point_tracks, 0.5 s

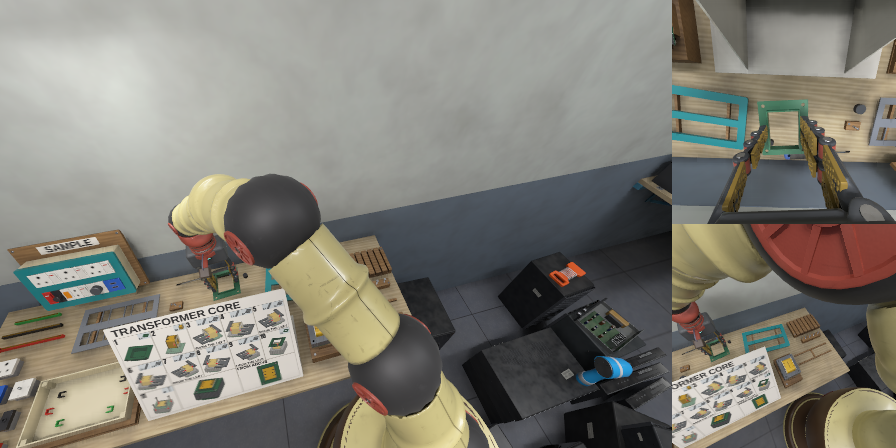R -344 170 856, -1 65 76, -94 25 -23, 51. Base. Camera 1677, 1 -66 -75
0: (210.0, 256.6, 0.765)
1: (234.7, 275.3, 0.864)
2: (210.6, 282.1, 0.848)
base: (0.000, 0.000, 0.000)

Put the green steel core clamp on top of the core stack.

0: (242.2, 248.0, 0.772)
1: (262.6, 268.1, 0.869)
2: (240.7, 273.7, 0.856)
